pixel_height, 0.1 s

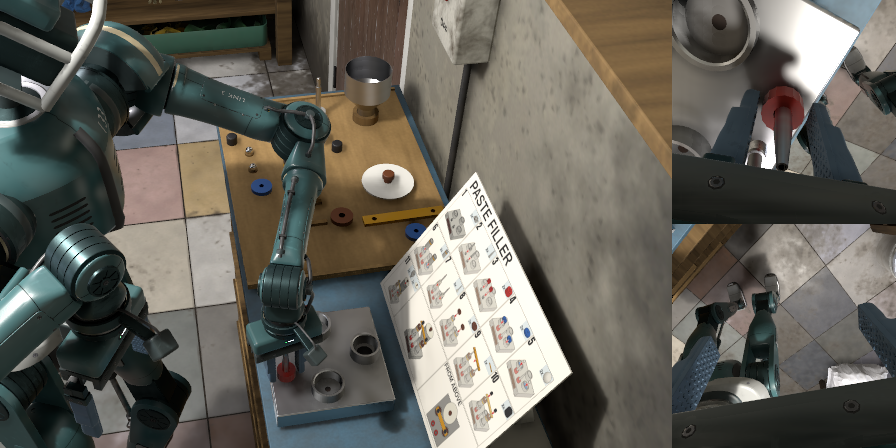R -227 837 567, 0 100 0, -30 0 -95, 110. L -46 1161 821, 1 100 1, -92 1 -39, 39. Base. Camera 1227, 2 71 71, 100 -3 0

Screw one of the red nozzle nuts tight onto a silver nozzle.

R116383389 L285368065500446500500
